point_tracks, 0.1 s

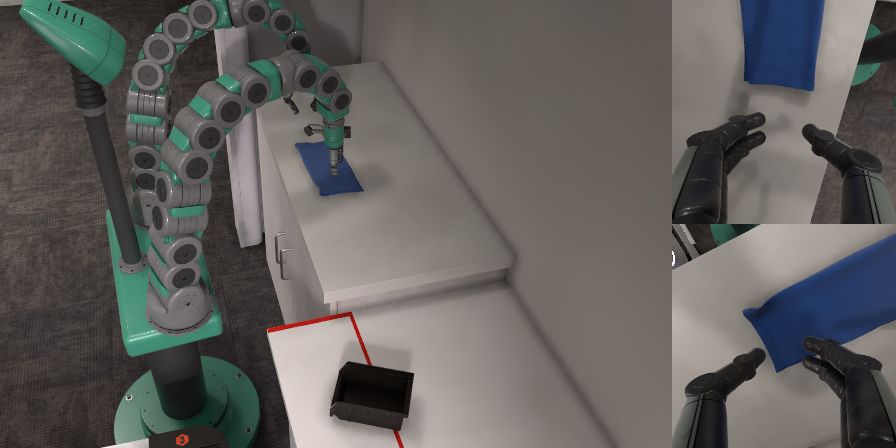R -1 -171 1861, 3 70 71, 7 -71 70, 40, tips 0 -29 146, 12 28 146, -12 28 146. L -97 -363 2017, 6 74 67, -95 26 -20, 40, tips 0 29 146, 12 -28 146, -12 -28 147. Camera 1298, 2 -75 -66
0: (333.1, 130.0, 1.776)
1: (333.7, 170.3, 1.841)
2: (335.3, 156.7, 1.882)
3: (0.000, -0.029, 0.146)
4: (0.012, 0.028, 0.146)
5: (-0.012, 0.028, 0.146)
10: (300.2, 72.0, 1.936)
11: (294.7, 108.5, 2.011)
12: (313.1, 104.3, 2.023)
13: (0.000, 0.029, 0.146)
14: (0.012, -0.028, 0.146)
15: (-0.012, -0.028, 0.147)

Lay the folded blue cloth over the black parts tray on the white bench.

0: (337.9, 125.6, 1.779)
1: (339.5, 166.7, 1.839)
2: (335.7, 154.1, 1.882)
3: (0.000, -0.029, 0.145)
5: (-0.012, 0.029, 0.146)
10: (303.3, 65.3, 1.937)
11: (295.4, 101.9, 2.011)
12: (313.8, 98.6, 2.025)
